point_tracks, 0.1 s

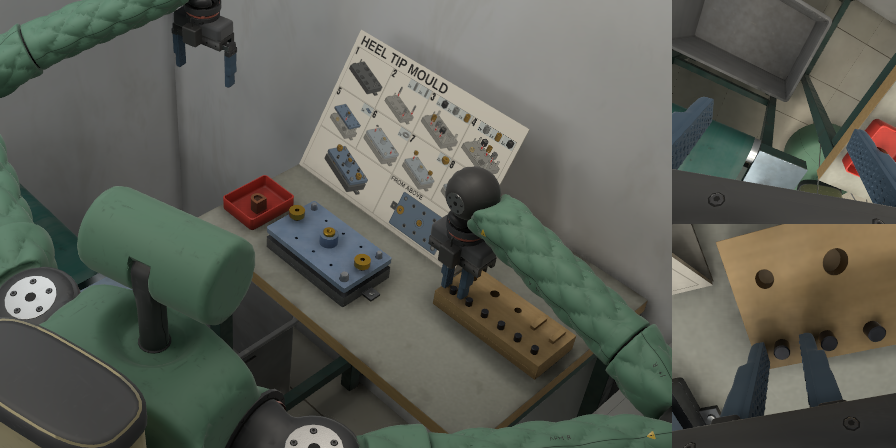R 208 107 1755, -6 75 66, 69 51 -52, 26. L -257 -303 1980, -5 74 67, 84 39 -37, 110. Camera 1283, 6 -75 -66
0: (464.2, 233.5, 1.676)
1: (444.5, 277.5, 1.767)
2: (464.3, 291.8, 1.744)
10: (202.1, 14.9, 1.900)
11: (230.7, 80.0, 1.956)
12: (178.2, 57.7, 2.004)

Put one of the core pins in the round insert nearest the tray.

0: (463.5, 234.6, 1.678)
1: (443.8, 278.6, 1.769)
2: (463.6, 292.8, 1.745)
10: (202.2, 15.0, 1.900)
11: (230.7, 80.1, 1.956)
12: (178.2, 57.8, 2.004)
